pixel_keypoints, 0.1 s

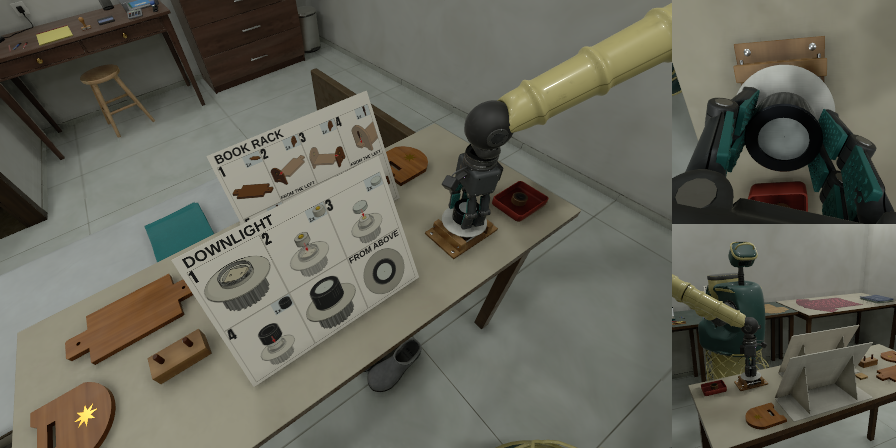R 308 -31 781, 11 65 75, -19 -73 66, 57. Camera 680, -11 -65 -75

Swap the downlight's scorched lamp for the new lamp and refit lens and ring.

R639423502634496505622466498
